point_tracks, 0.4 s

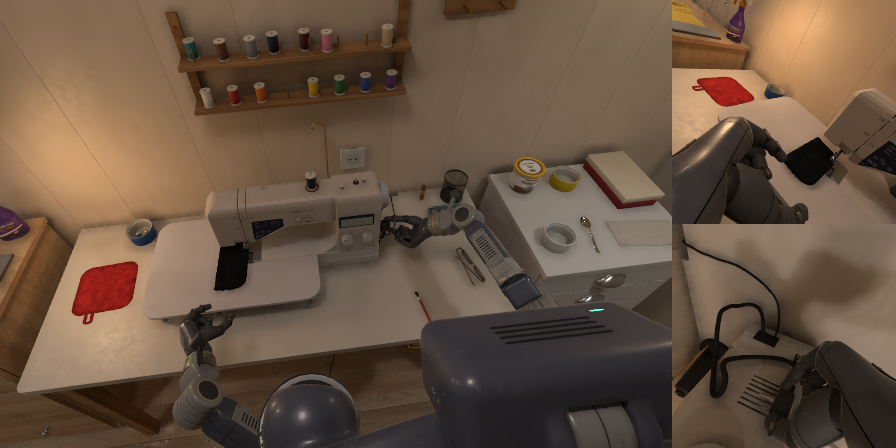R 158 -1 1116, -95 -20 22, 6 59 81, 16, tips 17 27 124, 15 71 124, 6 45 62, -10 43 56, -22 42 51. L -277 209 875, 36 -33 87, 92 27 -27, 32, tips 16 -14 125, 15 -79 126, 7 -44 74, -10 -41 66, -22 -39 59. Base. Camera 1749, -4 -64 -77
0: (428.2, 231.1, 1.089)
1: (388.1, 219.2, 1.101)
2: (387.5, 226.2, 1.130)
3: (0.017, 0.027, 0.124)
4: (0.015, 0.071, 0.124)
5: (0.006, 0.045, 0.062)
6: (-0.010, 0.043, 0.056)
7: (-0.022, 0.042, 0.051)
10: (180.6, 343.3, 0.771)
11: (226.6, 315.6, 0.868)
12: (208.1, 308.2, 0.883)
13: (0.016, -0.014, 0.125)
14: (0.015, -0.079, 0.126)
15: (0.007, -0.044, 0.074)
16: (-0.010, -0.041, 0.066)
17: (-0.022, -0.039, 0.059)
base: (0.000, 0.000, 0.000)

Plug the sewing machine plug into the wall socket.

0: (433.1, 231.2, 1.086)
1: (392.8, 220.3, 1.105)
2: (392.4, 224.5, 1.122)
3: (0.019, 0.063, 0.108)
4: (0.021, 0.036, 0.110)
7: (-0.021, 0.042, 0.051)
10: (180.1, 343.4, 0.772)
11: (226.1, 315.7, 0.869)
12: (207.5, 308.3, 0.883)
13: (0.016, -0.015, 0.125)
14: (0.015, -0.080, 0.126)
17: (-0.021, -0.039, 0.059)
base: (0.000, 0.000, 0.001)
